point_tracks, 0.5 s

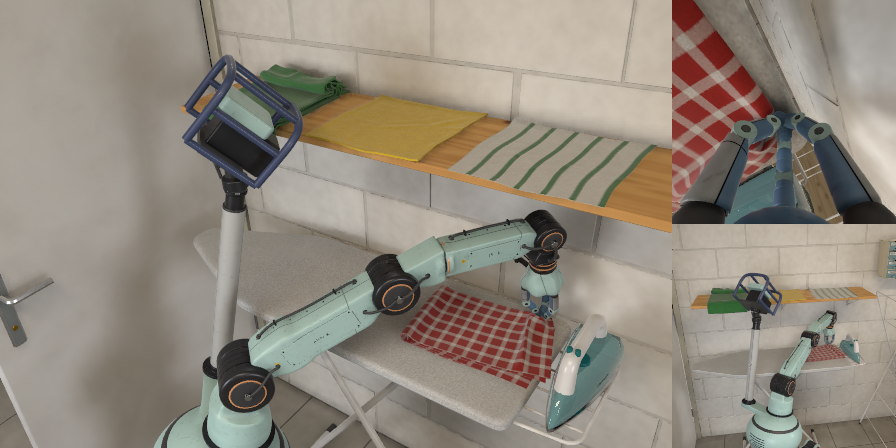R 493 209 1490, 19 77 62, 98 -12 -15, 0, tips 0 -5 148, 3 4 148, -7 5 147. Camera 1866, -7 -86 -50
0: (541.6, 274.3, 1.417)
1: (536.3, 310.5, 1.492)
2: (544.9, 309.7, 1.489)
3: (0.000, -0.005, 0.148)
4: (0.003, 0.004, 0.148)
5: (-0.007, 0.005, 0.147)

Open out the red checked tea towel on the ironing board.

0: (541.2, 276.0, 1.416)
1: (523.6, 313.2, 1.496)
2: (556.9, 310.2, 1.485)
3: (0.000, 0.031, 0.120)
4: (-0.037, -0.022, 0.103)
5: (0.032, -0.019, 0.106)
